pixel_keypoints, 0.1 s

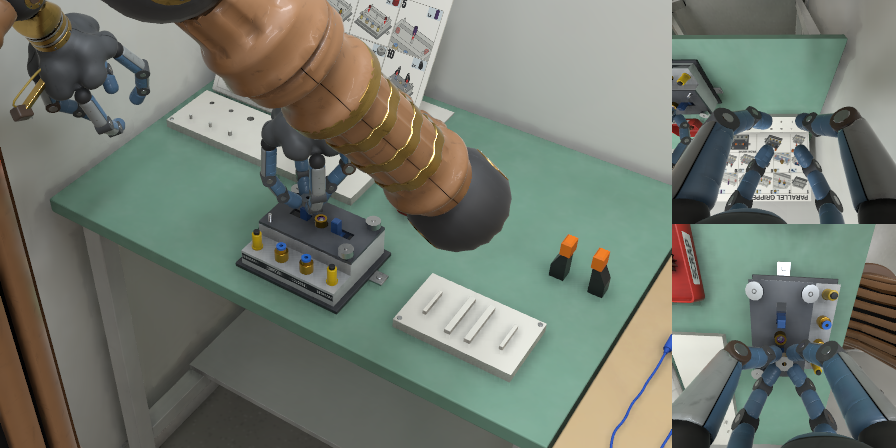R -41 -42 1549, -1 76 66, -97 16 -19, 18, tips 0 -18 178, 18 0 178, 0 20 177, -19 0 178. L -336 -181 1542, 26 41 87, -94 33 12, 50, tips 0 35 179, 35 0 179, 0 -35 179, -34 0 179. Base. Camera 1102, 0 -75 -66

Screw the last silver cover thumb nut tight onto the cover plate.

R452360500461453500447459501t500508495i488500493m500487493r513499493 L239253500257330500297308500t500500499i500500500m500500500r500500500 B500500500
